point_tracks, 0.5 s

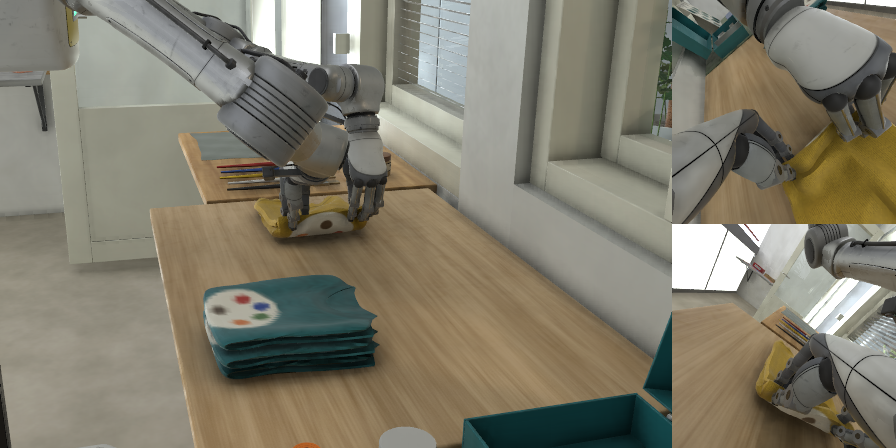R -82 -12 1503, -8 82 56, -26 -56 79, 3, tips 16 37 136, 24 56 136, 7 57 136, -11 54 132. L 37 -23 1534, -8 83 56, -26 -56 79, 3, tips 16 -38 136, 26 -57 136, 6 -58 137, -11 -53 132. Base. Camera 532, 1 -94 -33
0: (293.9, 159.7, 1.436)
1: (291.6, 220.1, 1.494)
2: (288.9, 213.0, 1.513)
3: (0.016, 0.037, 0.136)
4: (0.024, 0.056, 0.136)
5: (0.007, 0.057, 0.136)
6: (-0.011, 0.054, 0.132)
10: (361.2, 154.6, 1.467)
11: (353.2, 207.4, 1.543)
12: (356.6, 214.0, 1.525)
13: (0.016, -0.038, 0.136)
14: (0.026, -0.057, 0.136)
15: (0.006, -0.058, 0.137)
16: (-0.011, -0.053, 0.132)
base: (0.000, 0.000, 0.000)

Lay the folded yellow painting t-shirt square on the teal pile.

0: (291.7, 135.7, 1.435)
1: (290.3, 198.4, 1.488)
2: (287.9, 193.2, 1.504)
3: (0.019, 0.065, 0.125)
4: (0.021, 0.041, 0.130)
5: (0.006, 0.049, 0.132)
6: (-0.011, 0.051, 0.131)
10: (359.5, 132.0, 1.466)
11: (353.1, 188.4, 1.536)
12: (356.1, 193.5, 1.519)
13: (0.020, -0.066, 0.125)
14: (0.022, -0.044, 0.131)
15: (0.006, -0.047, 0.132)
16: (-0.011, -0.052, 0.131)
